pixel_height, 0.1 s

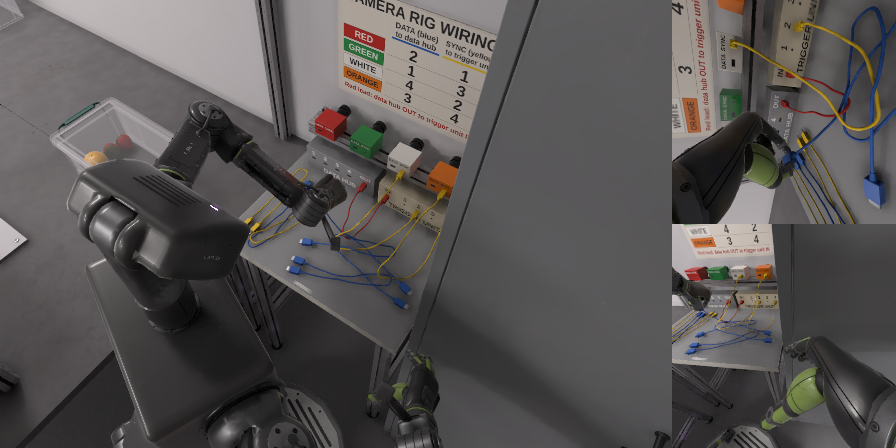R 101 950 312, -44 78 44, 71 0 70, 96, tips 15 -12 123, 21 106 124, 4 106 125, -13 107 122, -28 104 102. L -46 993 789, -37 79 49, -80 0 -60, 5, tips 13 -29 124, 17 -55 125, 7 -43 69, -10 -40 61, -21 -40 55. Base. Camera 1085, -1 81 58, 100 1 0

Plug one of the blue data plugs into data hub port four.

R391375135 L325196088499530499495t504476491i504523489m500500498r500499498l501500499
